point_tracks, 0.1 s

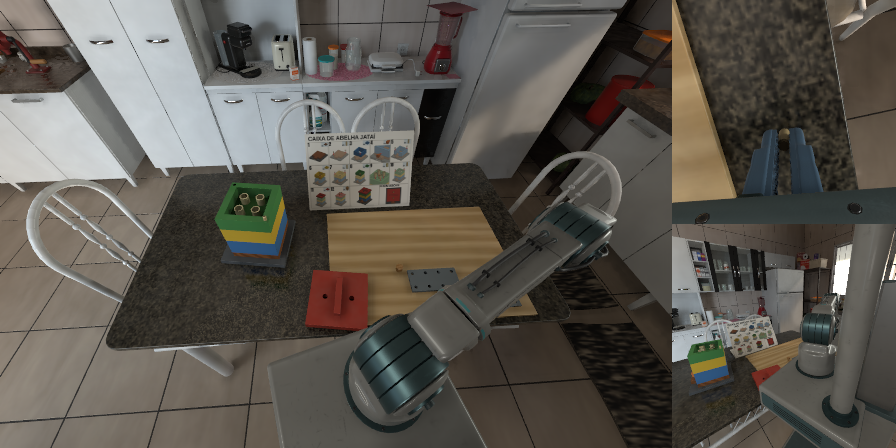R 681 144 920, 1 52 85, 100 6 -5, 8. Base. Camera 838, 0 -64 -77
0: (559.8, 250.0, 0.817)
1: (530.7, 265.1, 0.921)
2: (539.3, 265.6, 0.919)
base: (0.000, 0.000, 0.000)

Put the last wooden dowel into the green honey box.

0: (561.0, 244.6, 0.799)
1: (532.5, 260.6, 0.902)
2: (538.7, 261.0, 0.901)
